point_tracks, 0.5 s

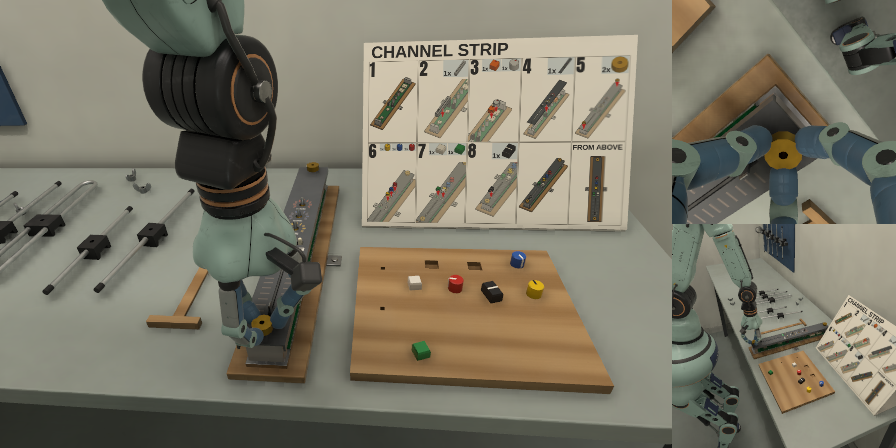R -81 104 465, 4 83 56, -97 18 -18, 17, tips 0 -17 146, 14 8 146, -14 8 147. Base. Camera 404, -5 -83 -56
0: (241.2, 228.0, 0.398)
1: (276.7, 315.8, 0.469)
2: (242.4, 323.3, 0.462)
3: (0.000, -0.017, 0.146)
4: (0.014, 0.008, 0.146)
5: (-0.014, 0.008, 0.147)
base: (0.000, 0.000, 0.000)

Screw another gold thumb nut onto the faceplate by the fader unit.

0: (241.6, 229.8, 0.399)
1: (270.2, 318.6, 0.469)
2: (249.6, 323.1, 0.464)
3: (0.000, -0.009, 0.143)
4: (0.006, 0.001, 0.142)
5: (-0.004, 0.003, 0.142)
